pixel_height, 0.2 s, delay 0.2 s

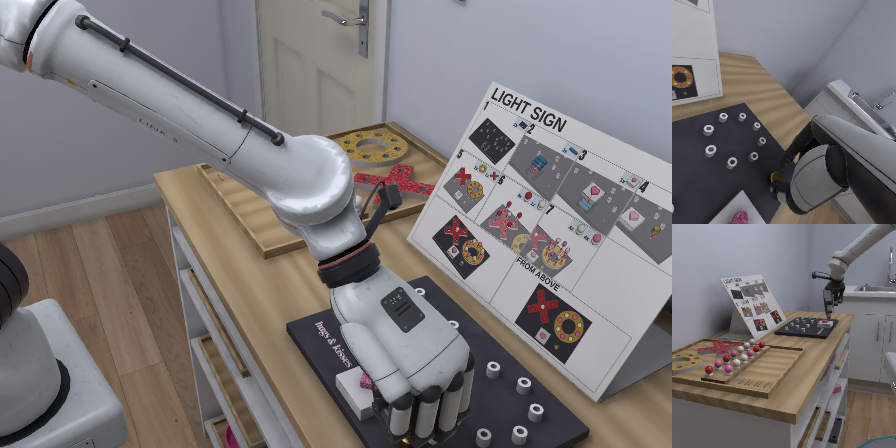R 89 575 484, 0 100 0, 74 0 -68, 10, tips 21 44 176, 22 90 178, 9 61 105, -14 57 94, -30 55 85. Base. Camera 639, 0 54 84, 100 0 0

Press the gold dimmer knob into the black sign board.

R417422066500500500492t500504500i501492500m500500500r500500501l500500499 B500500500
